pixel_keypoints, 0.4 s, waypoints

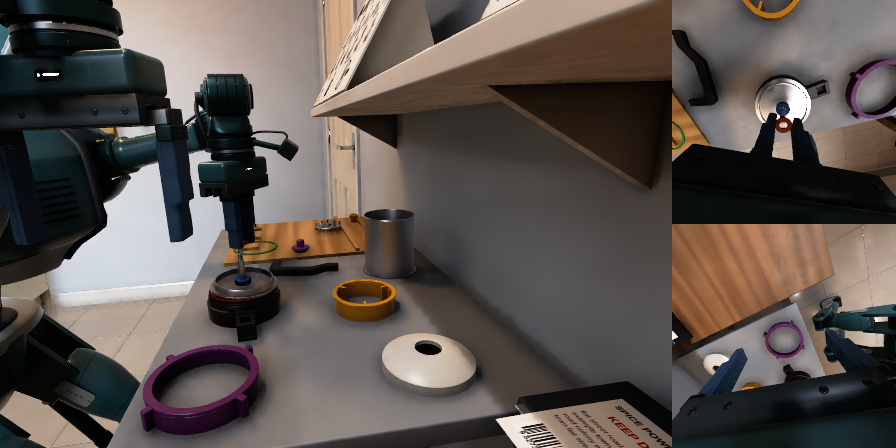R -179 1 296, 4 97 25, -100 2 6, 110. L -146 21 596, 4 97 24, -34 24 -91, 22. Base. Camera 286, -4 -97 -25

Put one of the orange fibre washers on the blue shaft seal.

L398406500399527508411517496 B500500500
